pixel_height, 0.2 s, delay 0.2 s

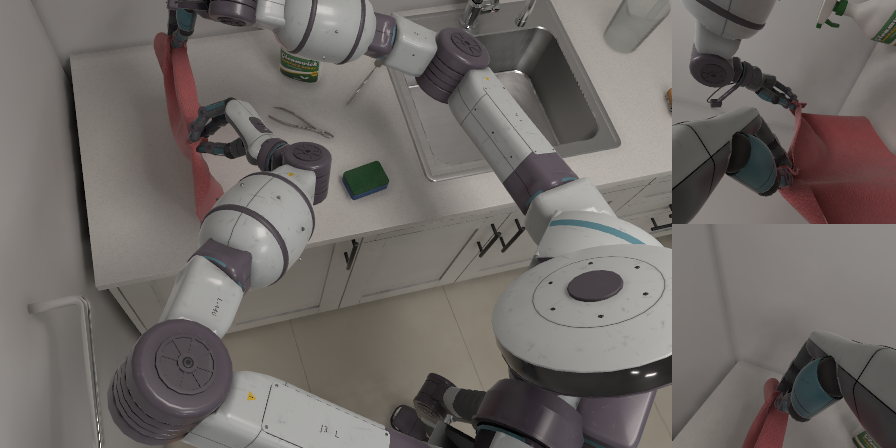R -226 1018 873, -37 92 -12, -28 1 96, 0, tips 20 45 153, 25 66 155, 5 63 153. L -149 1021 630, -77 63 6, 25 39 -89, 0, tips 19 -45 154, 26 -66 155, 7 -64 155. Camera 1300, 9 91 41, 100 -10 0

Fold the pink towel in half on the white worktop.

R143058224503500494500t505530488i504479491m501493497 L169162221497505484500t506468488i502521491m500510495
